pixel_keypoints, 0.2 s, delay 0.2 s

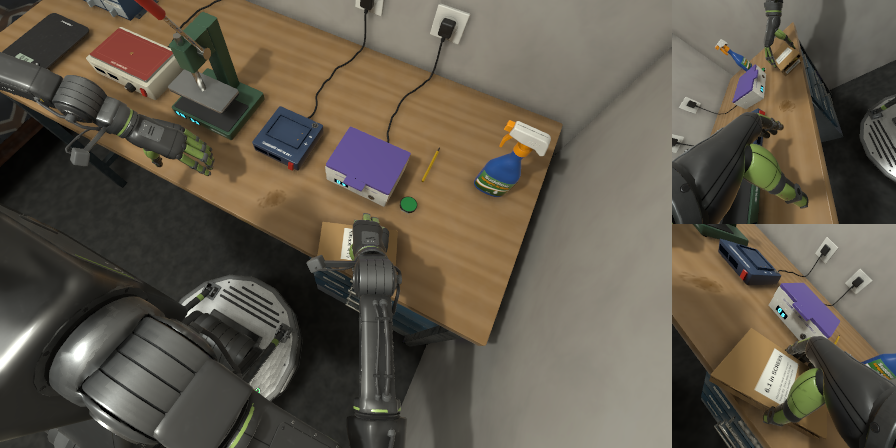R 50 52 775, -6 31 95, 11 -94 31, 90, tips 14 -3 124, 20 104 125, 4 99 125, -13 101 122, -28 96 107. L -356 -134 771, 1 31 95, -99 -14 5, 96, tips 15 12 123, 21 -106 124, 4 -107 125, -13 -107 122, -28 -104 102. Camera 1545, 0 -38 -93

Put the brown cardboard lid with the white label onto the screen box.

R526513512518564513521506507t499511501i500495501m500497500r500498500l500502500 L320370500323408500371418500t500500500i500500500m500500500
